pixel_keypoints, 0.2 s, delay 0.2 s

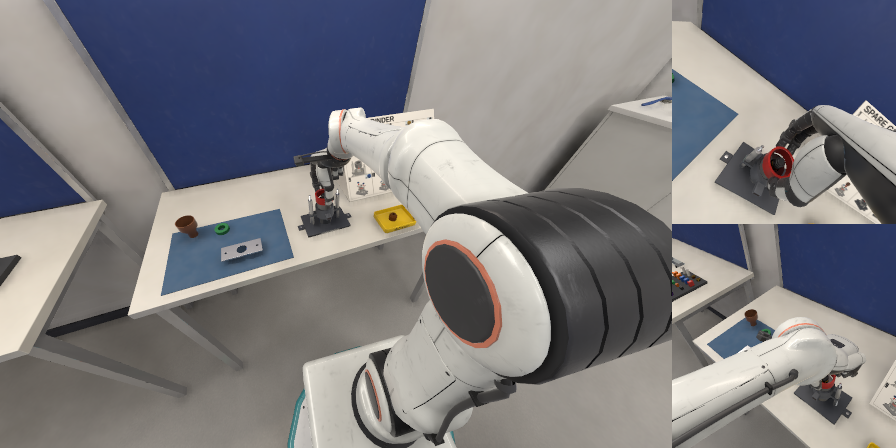R -39 -100 741, 0 70 71, -35 -67 66, 50, tips 21 28 177, 34 100 178, 8 100 178, -14 60 79, -31 60 72. Camera 592, 0 -70 -72

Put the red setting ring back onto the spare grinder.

R485406503490462510484448497t502520496i499487497m501492497r500499500l501500500
